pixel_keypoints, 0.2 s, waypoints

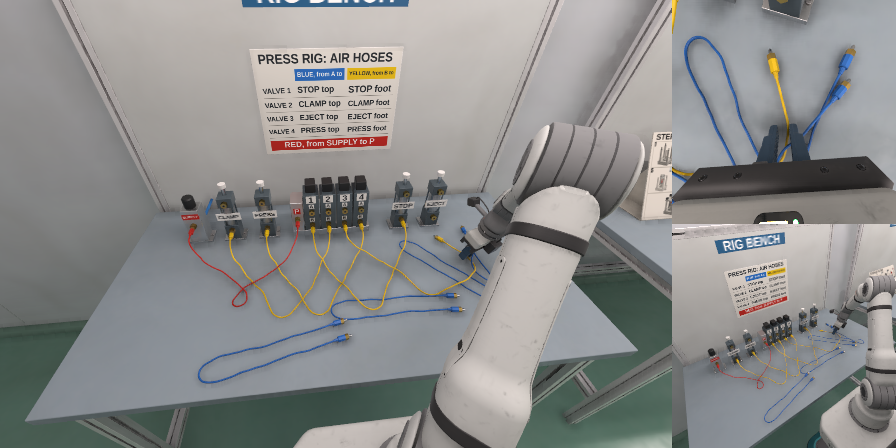R 392 90 837, -12 59 80, 88 -30 36, 16. Base. Head -6 40. Camera 1431, 0 -77 -64

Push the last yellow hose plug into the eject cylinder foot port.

R650501498620538499632530504 B500500500 E500500
